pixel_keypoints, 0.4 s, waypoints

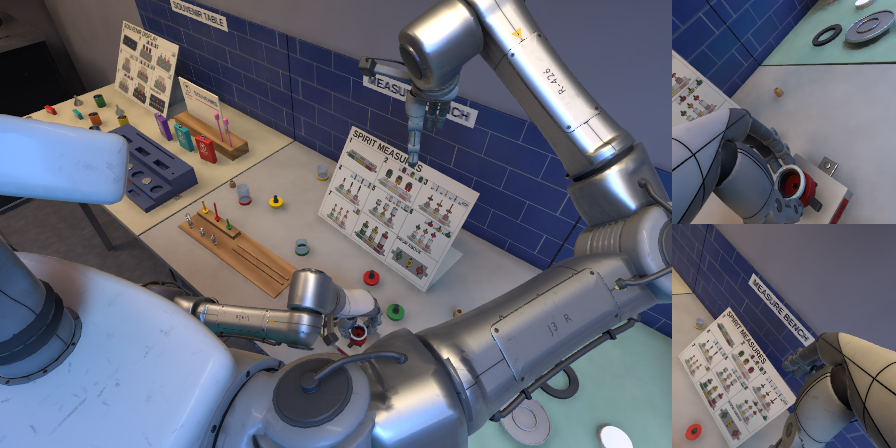R 142 -149 692, -1 70 72, 35 -67 65, 104, tips 9 -10 133, 25 112 135, 7 113 135, -11 113 131. L 53 246 914, -2 69 73, -91 29 -30, 34, tips 14 -23 134, 26 -73 136, 8 -74 135, -11 -47 60. Base. Camera 892, 1 -70 -72

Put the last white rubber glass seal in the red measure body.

R591273500t500500500 L522609511514662504529652499t499483496i498510498m499506499r500500500 B500500500
